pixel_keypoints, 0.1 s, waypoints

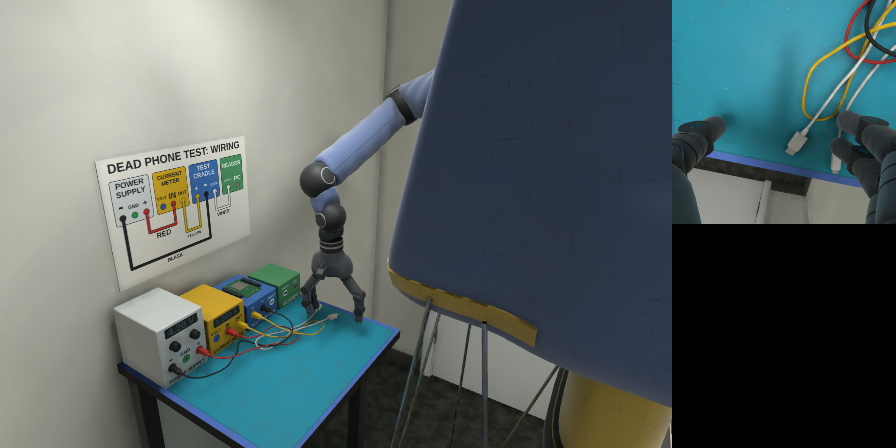R -7 229 1109, 2 94 34, -91 -12 40, 111, tips 0 -71 177, 15 63 178, -15 61 178. Camera 660, 1 -93 -35

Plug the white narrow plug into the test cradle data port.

R492562509512627514476616503t500512500i500486500m500484498
